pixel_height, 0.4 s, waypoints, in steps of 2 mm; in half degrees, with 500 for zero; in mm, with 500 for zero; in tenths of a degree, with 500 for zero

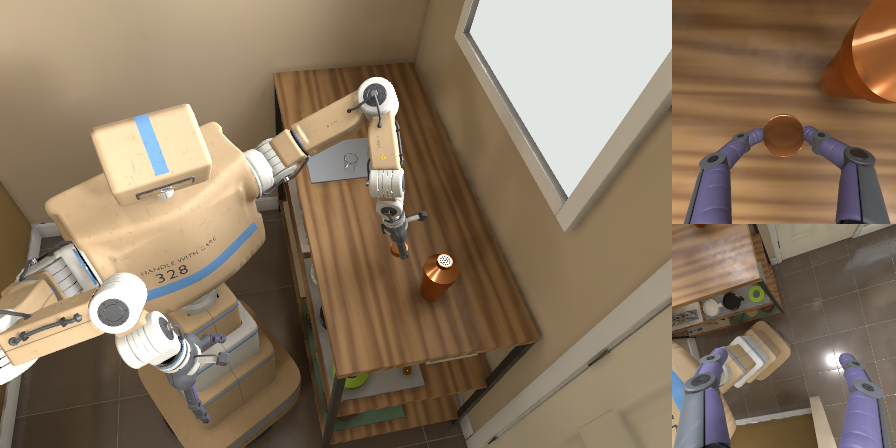R -167 966 334, 29 95 10, -8 13 -99, 126, tips 0 -74 146, 0 74 147. L 261 1197 798, 26 96 6, 25 -1 -97, 40, tips 0 28 145, 0 -28 146. Base. Camera 2182, 6 81 59, 100 -7 0

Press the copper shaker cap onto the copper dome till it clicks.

R212376608500500500500 L425241531500536500485t500475491i500536485 B500500500
